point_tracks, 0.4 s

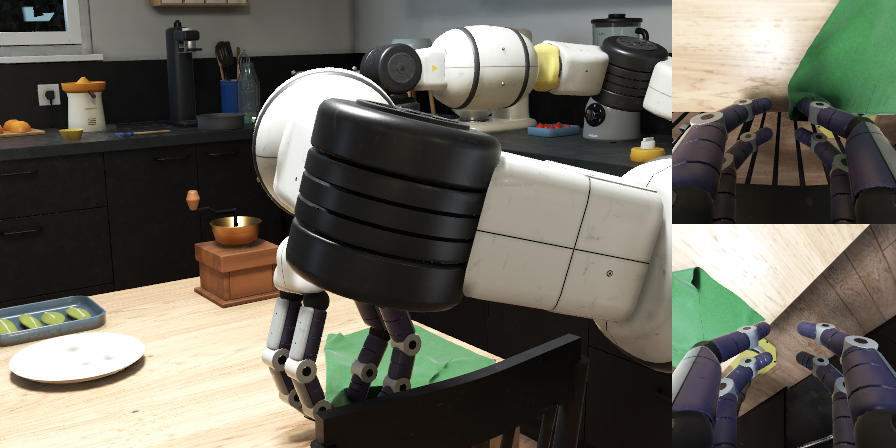R 136 65 1497, 13 97 19, 21 -21 95, 43, tips 29 -34 234, 29 34 235, -29 34 235, -29 -34 235. L 12 221 1047, 7 99 14, 85 -13 51, 40, tips 30 33 235, 29 -33 234, -29 -33 235, -29 32 235. Camera 1232, -2 -98 -21
0: (403.8, 193.3, 1.475)
1: (409.0, 264.1, 1.467)
2: (413.6, 255.1, 1.527)
3: (0.029, -0.034, 0.234)
4: (0.029, 0.034, 0.235)
5: (-0.029, 0.034, 0.235)
6: (-0.029, -0.034, 0.235)
10: (338.5, 307.1, 1.030)
11: (365.2, 395.6, 1.062)
12: (324.2, 407.1, 1.032)
13: (0.030, 0.033, 0.235)
14: (0.029, -0.033, 0.234)
15: (-0.029, -0.033, 0.235)
16: (-0.029, 0.032, 0.235)

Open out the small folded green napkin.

0: (403.7, 193.3, 1.475)
1: (408.9, 264.1, 1.467)
2: (413.5, 255.2, 1.527)
3: (0.029, -0.035, 0.234)
10: (345.4, 275.0, 1.039)
11: (373.0, 364.3, 1.069)
12: (331.6, 374.5, 1.039)
14: (0.029, -0.033, 0.235)
15: (-0.029, -0.032, 0.235)
